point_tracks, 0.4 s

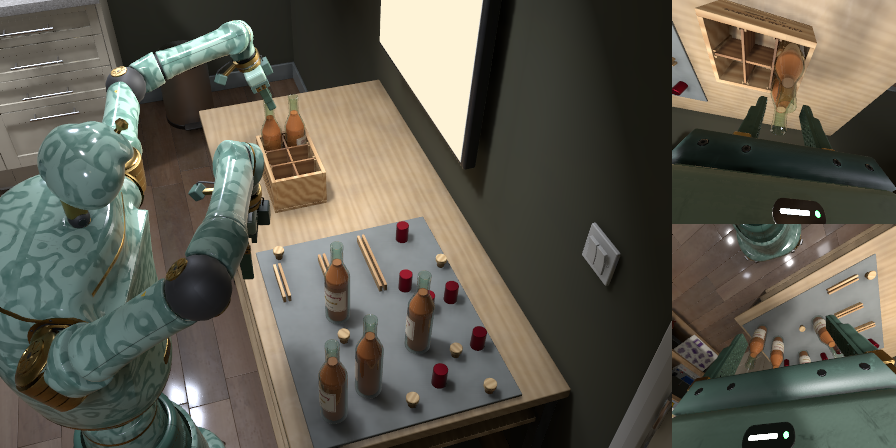R -163 49 1365, 1 72 69, -2 -69 72, 110. L -179 -332 1915, 33 61 72, -29 -66 69, 46. Base. Camera 2161, -1 -72 -69
0: (242.5, 201.9, 1.282)
1: (246.8, 274.3, 1.318)
2: (251.0, 225.0, 1.412)
10: (248.9, 63.9, 1.828)
11: (265.1, 91.8, 1.938)
12: (270.7, 105.3, 1.892)
base: (0.000, 0.000, 0.000)

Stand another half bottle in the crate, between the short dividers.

0: (242.5, 202.0, 1.281)
1: (246.7, 274.3, 1.318)
2: (251.0, 225.0, 1.411)
10: (253.0, 55.4, 1.745)
11: (270.7, 85.4, 1.853)
12: (275.2, 99.6, 1.806)
